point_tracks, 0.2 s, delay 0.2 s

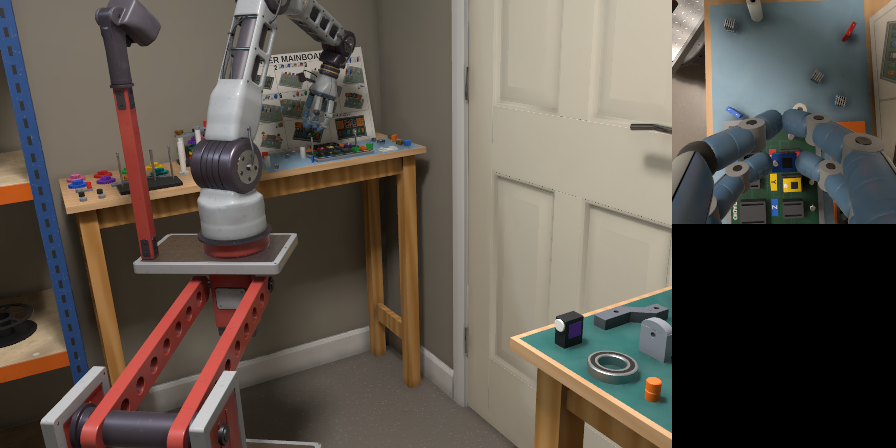R -69 -291 1908, -30 94 16, -41 -28 87, 0, tips 18 -7 146, 18 6 146, -18 16 146, -18 -17 146. Base. Camera 1272, -6 -95 -32
0: (324.0, 85.1, 1.890)
1: (313.0, 125.1, 1.900)
2: (310.5, 124.1, 1.917)
3: (0.018, -0.007, 0.146)
4: (0.018, 0.006, 0.146)
5: (-0.018, 0.016, 0.146)
6: (-0.018, -0.017, 0.146)
base: (0.000, 0.000, 0.000)

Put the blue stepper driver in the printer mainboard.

0: (344.1, 92.6, 1.931)
1: (333.4, 131.7, 1.940)
2: (330.6, 130.7, 1.958)
3: (0.018, -0.005, 0.145)
4: (0.018, 0.002, 0.144)
5: (-0.018, 0.012, 0.145)
6: (-0.018, -0.013, 0.145)
